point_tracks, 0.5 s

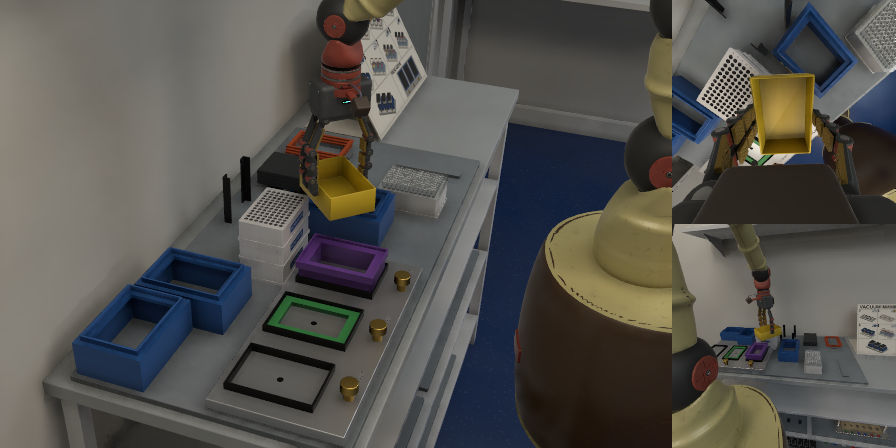R 2 -81 1450, -3 84 54, 90 -21 37, 85. Base. Camera 1752, 3 -85 -53
0: (338.5, 111.3, 1.385)
1: (307.9, 181.2, 1.430)
2: (363.3, 169.9, 1.469)
base: (0.000, 0.000, 0.000)

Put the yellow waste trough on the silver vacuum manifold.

0: (319.1, 145.9, 1.276)
1: (293.6, 224.6, 1.312)
2: (340.6, 203.7, 1.369)
